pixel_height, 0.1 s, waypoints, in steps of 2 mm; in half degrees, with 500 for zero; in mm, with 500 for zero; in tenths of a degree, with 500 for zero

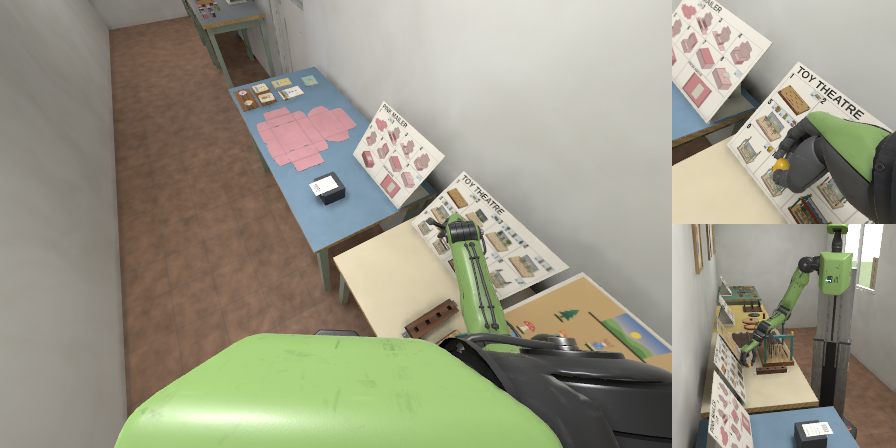R 382 709 384, -4 99 10, 66 -5 75, 14, tips 15 32 124, 23 60 125, 6 62 125, -10 43 56. Base. Camera 1679, 0 86 51, 100 0 0

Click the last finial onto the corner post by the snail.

R449235494498510501486t502525491i498491496m500486494r500500500 B500500501
